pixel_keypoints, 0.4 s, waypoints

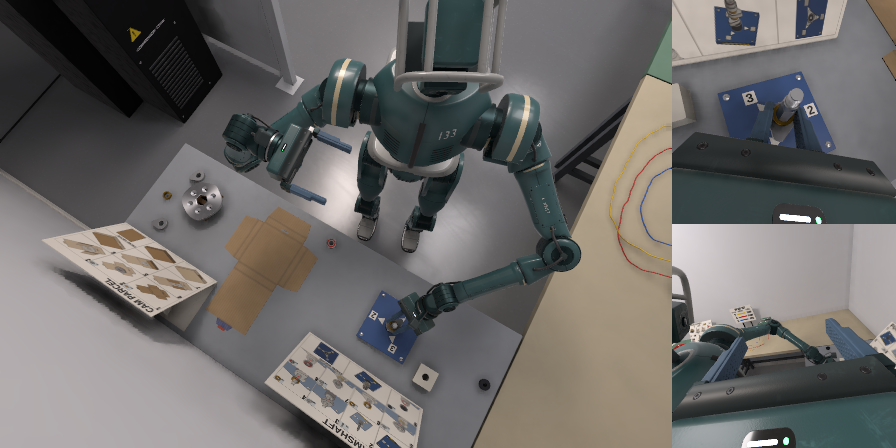R -5 -101 768, 91 41 -10, -42 88 -21, 110. L 179 312 1180, -58 53 62, -47 -84 27, 29. Base. Camera 1304, -5 -28 -96

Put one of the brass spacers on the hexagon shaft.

R443389500 L584627503551635505562663502 B500500500
